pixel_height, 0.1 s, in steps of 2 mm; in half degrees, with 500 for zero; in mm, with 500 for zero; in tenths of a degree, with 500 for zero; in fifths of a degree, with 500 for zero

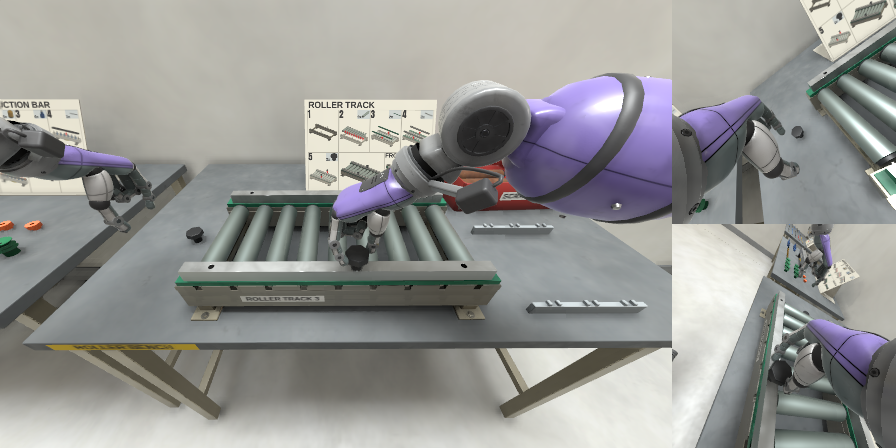R 33 255 246, 0 100 0, -96 0 26, 10, tips -4 28 125, 33 63 125, 7 44 70, -10 41 62. L -358 237 325, 0 100 0, 1 0 -100, 33, tips 15 -13 124, 15 -80 126, 6 -43 74, -10 -40 66. Base. Head 0 39. Camera 1204, 0 63 78, 100 0 0

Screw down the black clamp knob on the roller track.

R356251474500500500490t511508500i493491498m500500499r500500500 L136212483500500500501t500501500i500500500m500499499r500500500 B500500500
